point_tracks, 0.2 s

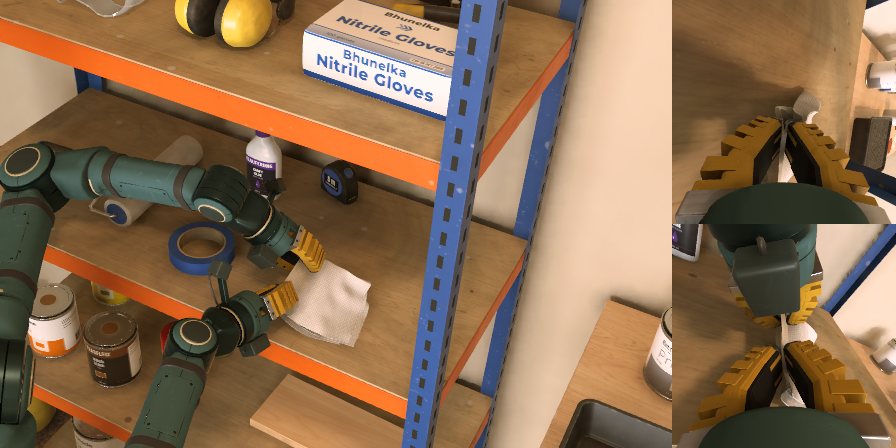R -85 109 1454, 61 -34 72, 70 -19 -69, 2. L -43 61 1506, 65 55 53, 71 -19 -68, 2. Camera 2006, 4 -78 -63
0: (226.5, 325.9, 1.367)
1: (275.5, 294.5, 1.461)
2: (284.7, 292.5, 1.446)
10: (256.0, 220.1, 1.443)
11: (312.8, 260.1, 1.499)
12: (303.5, 262.2, 1.514)

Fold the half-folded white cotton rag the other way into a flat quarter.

0: (219.6, 327.9, 1.375)
1: (266.1, 297.7, 1.473)
2: (276.5, 296.9, 1.459)
10: (253.9, 222.3, 1.449)
11: (304.2, 265.2, 1.513)
12: (294.1, 266.1, 1.527)
